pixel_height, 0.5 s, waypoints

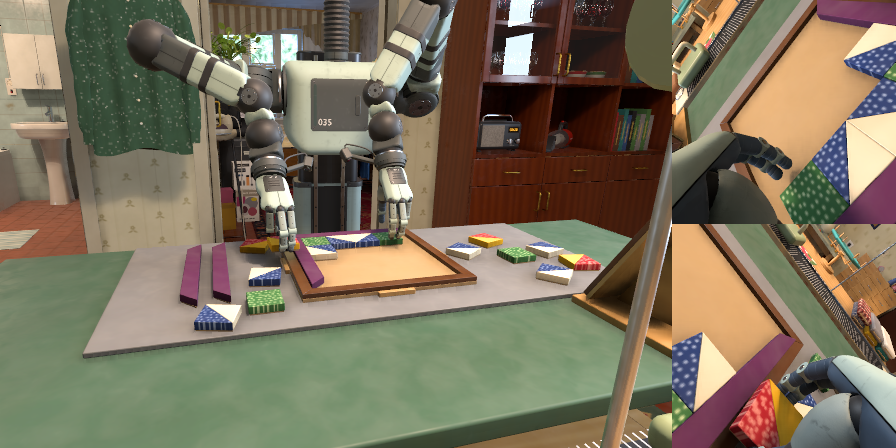R -92 245 739, 0 100 0, 29 0 -96, 45, tips 13 11 104, 20 68 105, 6 68 105, -9 35 48. L 109 247 849, -4 99 16, -27 -17 95, 59, tips 12 -4 104, 20 -75 105, 5 -75 105, -8 -34 55. Base. Camera 297, 0 28 96, 100 -1 0

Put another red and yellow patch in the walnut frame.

R323239052500503500486t502518497i499490499m500490498r500501499 L438224053482482494501t500500500i500499500m500500500r500500500 B500500500
